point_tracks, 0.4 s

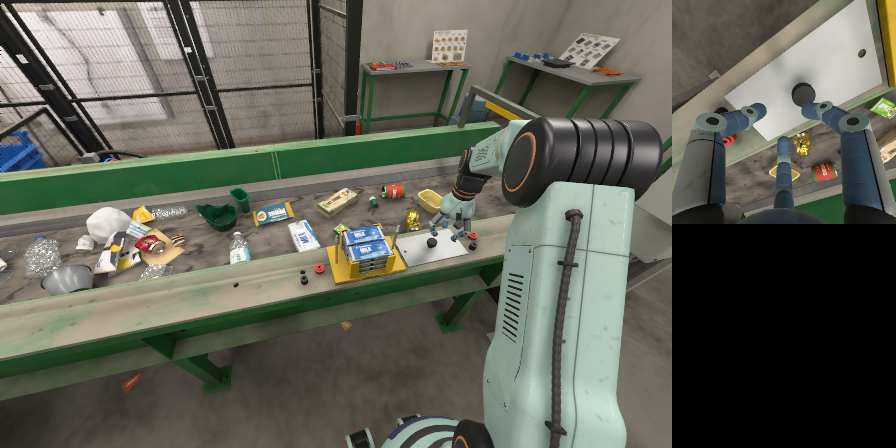R 350 23 779, -1 70 71, -66 -54 52, 47, tips 0 -31 147, 27 16 147, -27 15 147. Base. Camera 639, 0 -70 -71
0: (457.8, 201.8, 0.693)
1: (453.4, 236.2, 0.761)
2: (434.9, 224.6, 0.796)
3: (0.000, -0.031, 0.147)
4: (0.027, 0.016, 0.147)
5: (-0.027, 0.015, 0.147)
base: (0.000, 0.000, 0.000)

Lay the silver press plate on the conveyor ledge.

0: (488.7, 195.7, 0.715)
1: (480.8, 230.6, 0.780)
2: (463.9, 217.9, 0.821)
